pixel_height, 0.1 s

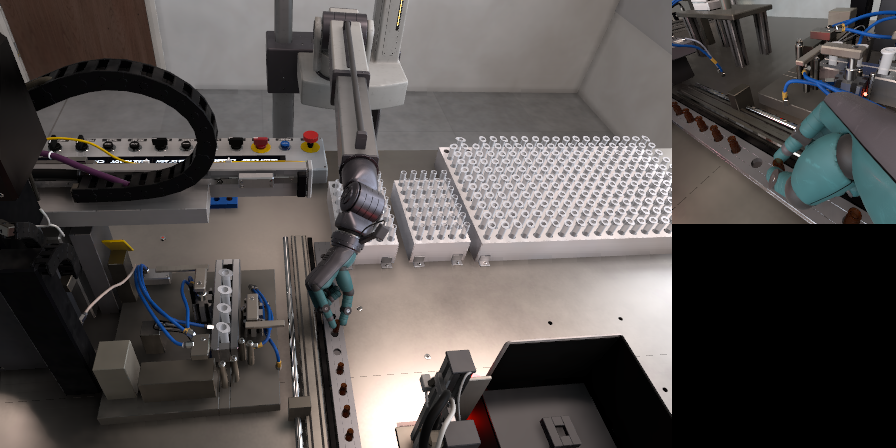R 64 774 536, 29 74 -61, -91 0 -42, 0, tips 16 38 122, 17 59 122, 7 33 70, -8 28 64, -17 31 57. Camera 822, 6 70 71, 100 -8 0

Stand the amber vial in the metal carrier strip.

R336319048501500497501t502513495i501489497m500500500r500500499l501499501
